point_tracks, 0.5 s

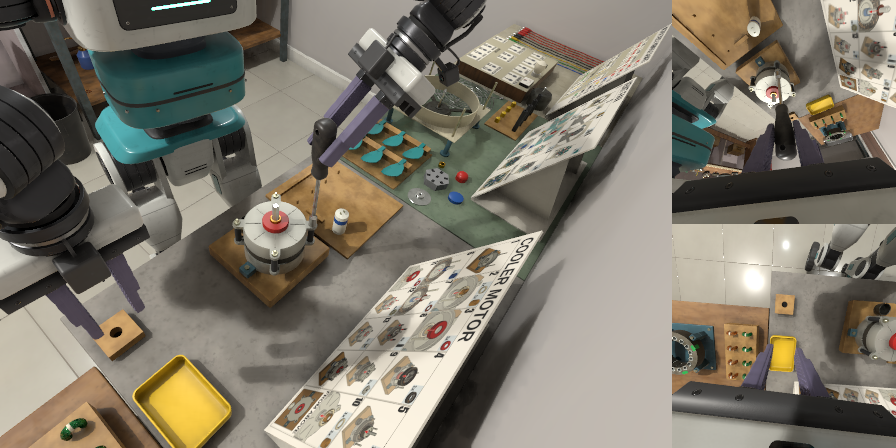R -268 107 458, -13 63 76, 69 -50 53, 39. L -18 -113 569, -65 66 37, 44 73 -52, 33. Base. Camera 654, 13 -63 -76
0: (73.5, 255.8, 0.366)
1: (87.3, 328.0, 0.442)
2: (136.5, 297.3, 0.474)
10: (378.3, 83.5, 0.525)
11: (330.5, 158.7, 0.555)
12: (315.5, 136.5, 0.583)
base: (0.000, 0.000, 0.000)

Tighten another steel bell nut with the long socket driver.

0: (73.3, 255.8, 0.366)
1: (87.2, 327.9, 0.442)
2: (136.4, 297.2, 0.474)
10: (385.1, 98.5, 0.502)
11: (321.7, 151.8, 0.562)
12: (322.5, 143.3, 0.575)
